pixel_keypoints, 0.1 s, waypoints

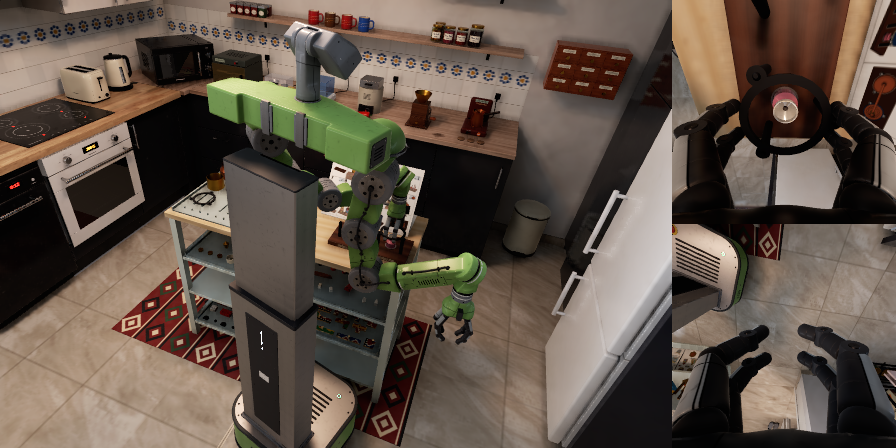R 357 346 1315, -8 87 49, 98 15 -12, 31, tips 18 -24 147, 18 23 146, -18 24 147, -18 -24 146. L 236 31 1735, -6 81 58, 37 -52 77, 99, tips 19 59 147, 18 -56 147, -18 -56 147, -18 58 146. Base. Camera 1109, 6 -82 -58

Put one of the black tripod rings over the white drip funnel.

R621619500605661500619666500t500501500i500499500m500500500r500500500 L560473500560497503552523496t500507500i500493500m500492500r500506500 B501501499
